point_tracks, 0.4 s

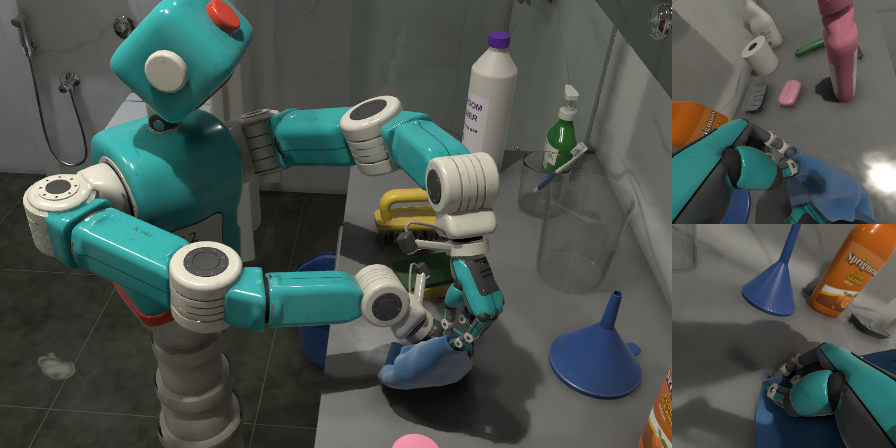R 159 174 872, 25 51 82, 83 32 -45, 0, tips 11 25 81, 11 37 82, 4 29 47, -6 27 41, -14 26 37. L 122 120 700, -34 79 52, -63 -60 50, 0, tips 8 -26 81, 11 -36 82, 4 -30 42, -6 -28 37, -14 -28 34. Camera 654, 1 -82 -58
0: (445.6, 320.1, 0.773)
1: (449.1, 352.5, 0.877)
2: (463.1, 358.8, 0.868)
3: (0.011, 0.025, 0.081)
4: (0.011, 0.037, 0.082)
5: (0.004, 0.029, 0.047)
6: (-0.006, 0.027, 0.041)
7: (-0.014, 0.026, 0.037)
10: (504.4, 249.3, 0.638)
11: (444.1, 330.0, 0.705)
12: (457.7, 343.0, 0.695)
13: (0.008, -0.026, 0.081)
14: (0.011, -0.036, 0.082)
15: (0.004, -0.030, 0.042)
16: (-0.006, -0.028, 0.037)
17: (-0.014, -0.028, 0.034)

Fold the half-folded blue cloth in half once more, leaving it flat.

0: (445.7, 321.4, 0.774)
1: (448.4, 353.4, 0.878)
2: (463.6, 360.1, 0.868)
3: (0.010, 0.023, 0.082)
4: (0.010, 0.040, 0.083)
6: (-0.007, 0.027, 0.042)
7: (-0.014, 0.026, 0.038)
10: (500.9, 265.4, 0.643)
11: (441.3, 344.0, 0.710)
12: (454.7, 357.1, 0.700)
13: (0.012, -0.039, 0.076)
14: (0.012, -0.026, 0.077)
